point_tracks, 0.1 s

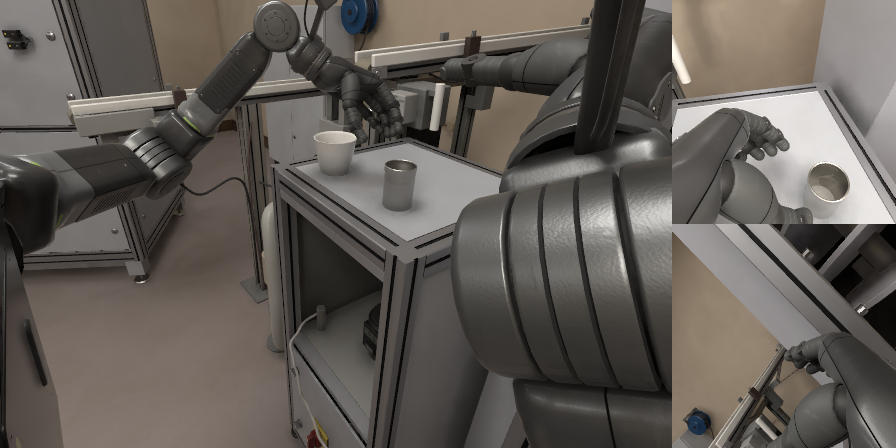R 146 -133 275, -18 -55 82, 95 -31 0, 96, tips 15 -12 123, 21 106 124, 4 106 125, -13 107 122, -28 104 102. L 71 -154 610, 36 93 -1, -79 30 -54, 63, tips 15 -9 125, 21 -85 126, 4 -89 125, -12 -91 122, -28 -93 108. Camera 760, 2 -87 -50
0: (682.5, 84.0, 0.177)
1: (456.4, 69.2, 0.275)
2: (604.1, 21.1, 0.275)
3: (0.015, -0.012, 0.123)
4: (0.021, 0.106, 0.124)
5: (0.004, 0.106, 0.125)
6: (-0.013, 0.107, 0.122)
7: (-0.028, 0.104, 0.102)
10: (351.7, 62.5, 0.611)
11: (358.8, 134.0, 0.587)
12: (395.2, 126.0, 0.632)
13: (0.015, -0.009, 0.125)
14: (0.021, -0.085, 0.126)
15: (0.004, -0.089, 0.125)
16: (-0.012, -0.091, 0.122)
17: (-0.028, -0.093, 0.108)

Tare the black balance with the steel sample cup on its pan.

0: (683.4, 84.7, 0.177)
1: (456.9, 69.4, 0.275)
2: (604.8, 21.3, 0.275)
10: (355.5, 70.9, 0.610)
11: (360.9, 143.4, 0.584)
12: (400.6, 133.9, 0.632)
13: (0.015, -0.003, 0.125)
14: (0.021, -0.089, 0.126)
15: (0.004, -0.090, 0.125)
17: (-0.028, -0.092, 0.109)
